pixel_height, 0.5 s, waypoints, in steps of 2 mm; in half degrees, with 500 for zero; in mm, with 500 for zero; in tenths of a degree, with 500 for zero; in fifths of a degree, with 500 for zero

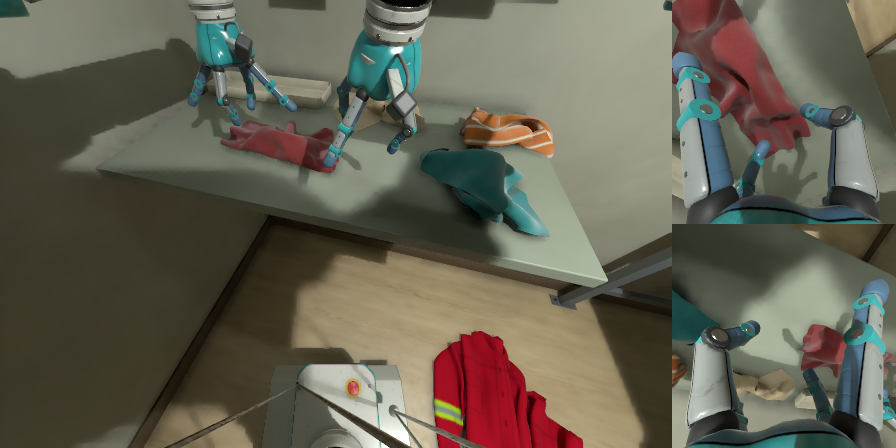R 52 182 320, -4 98 21, -74 -17 65, 71, tips 0 -42 123, 92 0 112, 0 42 123, -92 0 112. L -173 200 424, 1 100 -5, -13 -5 -99, 51, tips 0 32 124, 95 0 110, 0 -32 123, -96 0 109. Base. Head 0 52. Camera 1053, 0 79 61, 100 0 0

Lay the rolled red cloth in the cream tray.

R345132426488538508508t500496500i504500496m500504500r496500496 L236110424502486498514t500508500i502500498m500491500r500500500 B500500500 E499500
